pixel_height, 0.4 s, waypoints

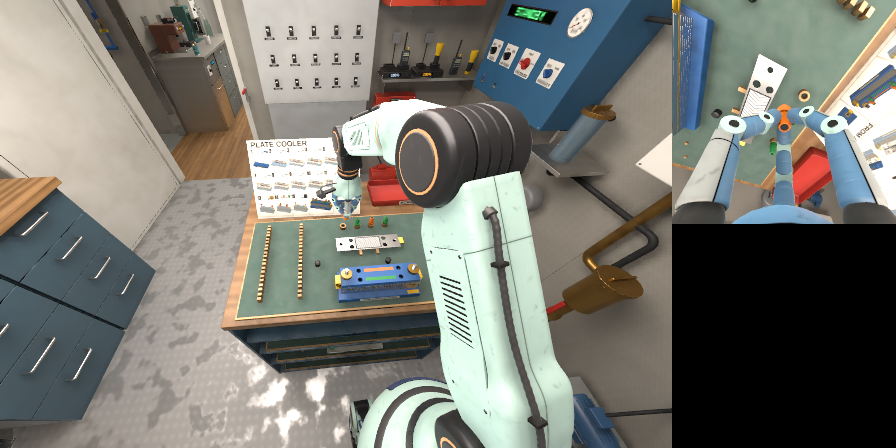R 34 529 521, 0 100 -1, -3 1 100, 9, tips 0 -12 146, 11 6 146, -11 6 146. Base. Head -5 49. Camera 680, 0 75 66, 100 0 0

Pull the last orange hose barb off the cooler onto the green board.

R343211104501493500491t500515492i481489488m520489487 B500500500
